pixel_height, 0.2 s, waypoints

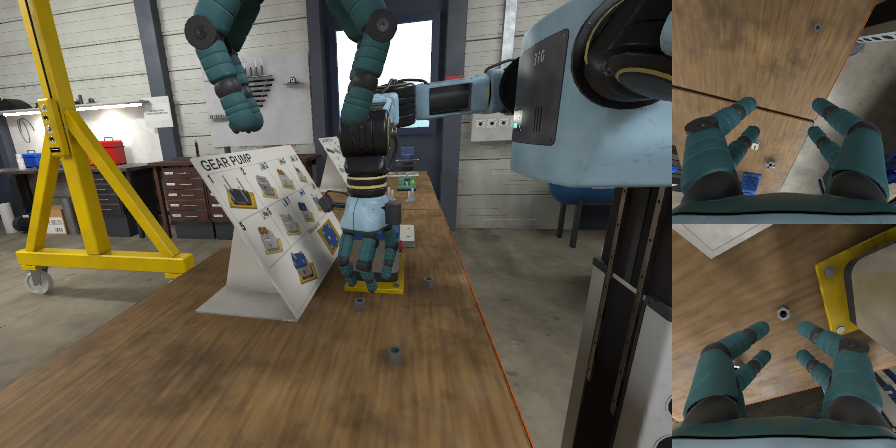R 44 226 487, 1 100 0, 57 0 82, 29, tips 19 -23 131, 19 22 131, -19 22 131, -19 -23 131. L -24 -16 237, 0 100 0, 100 0 6, 57, tips 18 37 131, 19 -36 131, -19 -37 131, -19 37 131. Base. Camera 294, -1 27 96, 100 5 0

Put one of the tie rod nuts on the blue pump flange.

R369278061500500500502t500499500i500501501m500502500r500500500 L299108310500500500501t500501500i500500500r500500500 B500500500
